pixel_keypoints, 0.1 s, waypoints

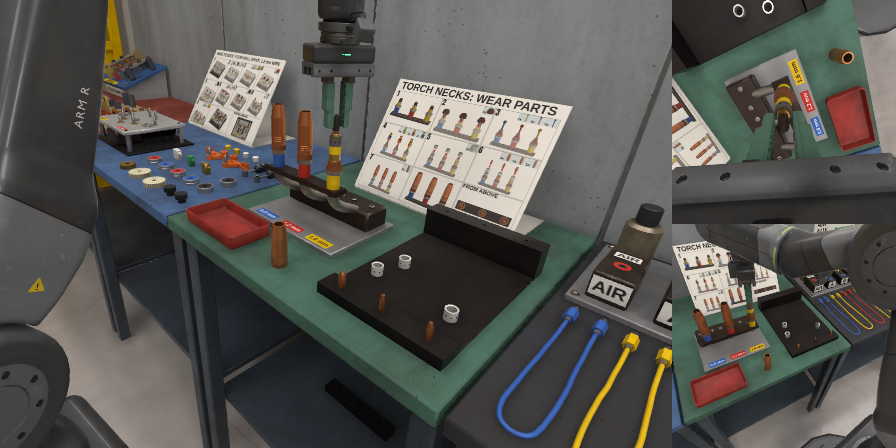R 0 -179 711, -5 89 45, -89 17 -43, 19. Base. Camera 390, 5 -89 -45

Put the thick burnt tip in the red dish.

R504232501511345489488344513 B501500500
